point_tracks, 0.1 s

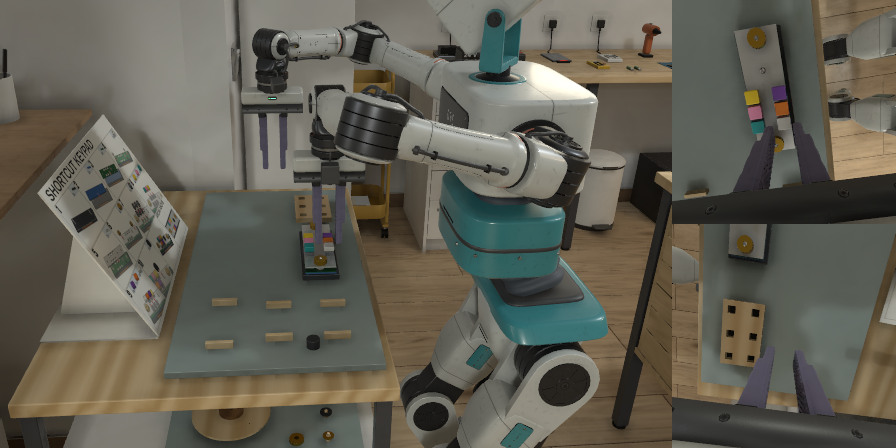R -138 -137 1525, -1 91 42, -100 2 -8, 26. L -14 22 1302, -1 91 42, 100 -2 7, 26. Base. Camera 653, 1 -91 -42
0: (271.8, 108.8, 1.474)
1: (283.7, 161.2, 1.527)
2: (262.9, 161.6, 1.523)
10: (327.8, 175.9, 1.251)
11: (339.6, 234.5, 1.303)
12: (315.3, 235.1, 1.300)
base: (0.000, 0.000, 0.000)

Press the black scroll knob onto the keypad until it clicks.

0: (271.7, 109.0, 1.474)
1: (283.7, 161.4, 1.526)
2: (262.8, 161.7, 1.523)
10: (326.2, 180.1, 1.222)
11: (338.4, 239.9, 1.275)
12: (313.6, 240.5, 1.271)
